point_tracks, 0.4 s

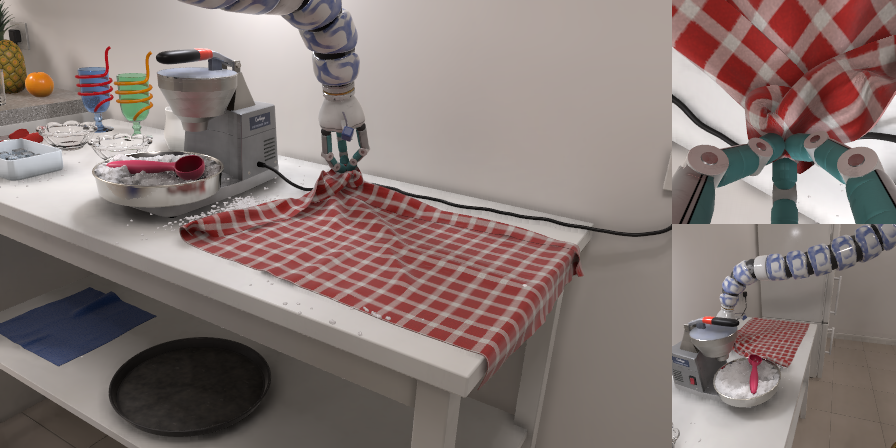R 20 -118 1239, 9 80 59, -92 -16 36, 2, tips 0 -8 146, 7 5 146, -7 5 146. Camera 406, 3 -93 -36
0: (339.7, 108.5, 1.168)
1: (349.9, 164.3, 1.235)
2: (339.9, 163.0, 1.243)
3: (0.000, -0.008, 0.146)
4: (0.007, 0.005, 0.146)
5: (-0.007, 0.005, 0.146)

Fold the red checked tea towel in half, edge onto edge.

0: (339.7, 117.5, 1.183)
1: (360.2, 172.1, 1.247)
2: (329.8, 169.0, 1.266)
3: (0.000, 0.024, 0.122)
4: (-0.030, -0.017, 0.108)
5: (0.028, -0.017, 0.109)
